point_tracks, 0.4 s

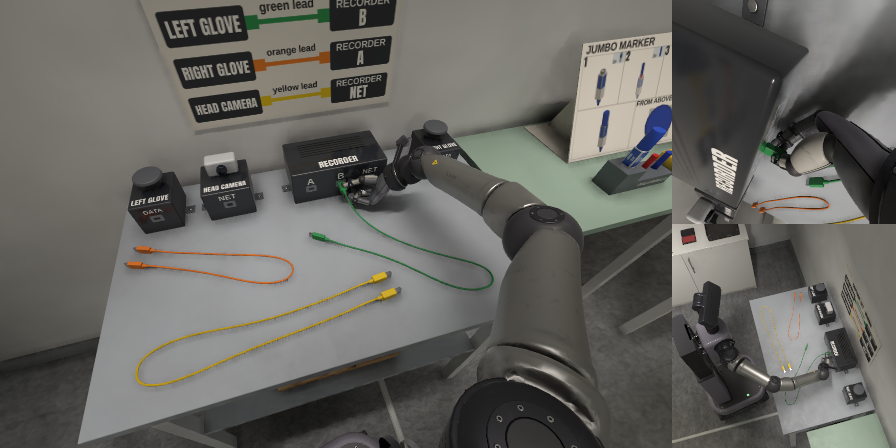R 24 -91 763, -98 -12 19, 5 70 72, 4, tips 8 31 103, 18 47 106, 5 48 105, -8 36 47. Base. Head -26 50. Camera 569, 0 -65 -76
0: (394.2, 190.8, 0.741)
1: (344.8, 182.2, 0.755)
2: (345.1, 189.7, 0.772)
3: (0.008, 0.031, 0.103)
4: (0.018, 0.047, 0.106)
5: (0.005, 0.048, 0.105)
6: (-0.008, 0.036, 0.047)
base: (0.000, 0.000, 0.000)
head: (-0.459, 0.867)

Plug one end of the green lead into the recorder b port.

0: (393.7, 191.9, 0.738)
1: (344.1, 183.8, 0.753)
2: (344.3, 190.1, 0.768)
3: (0.013, 0.047, 0.097)
4: (0.018, 0.037, 0.101)
5: (0.005, 0.039, 0.101)
6: (-0.008, 0.035, 0.047)
